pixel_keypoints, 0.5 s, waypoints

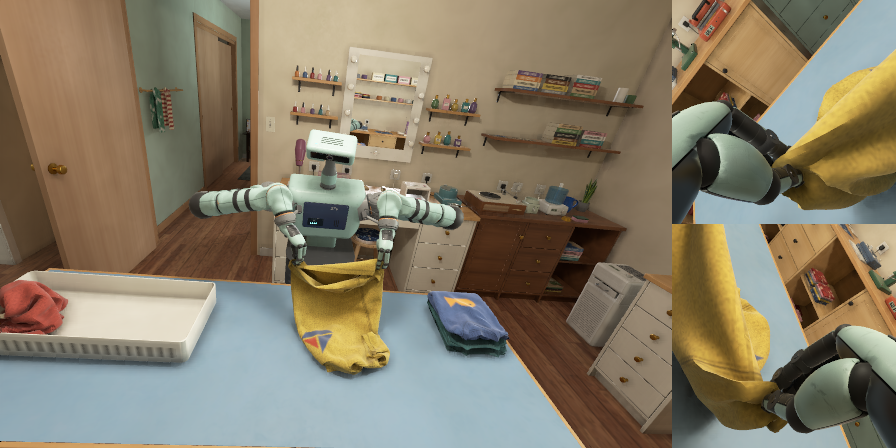R -122 112 925, -11 91 40, 63 38 -68, 0, tips 14 37 103, 18 47 106, 4 41 103. L 140 129 958, -11 91 41, 1 -41 91, 0, tips 13 -40 103, 19 -47 107, 2 -43 104. Base. Camera 1514, 11 -91 -41

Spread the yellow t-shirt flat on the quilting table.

R463513535458560538461564540t505533477i498472484m500491494 L546522529539565536539571537t506466476i495533481m502511493
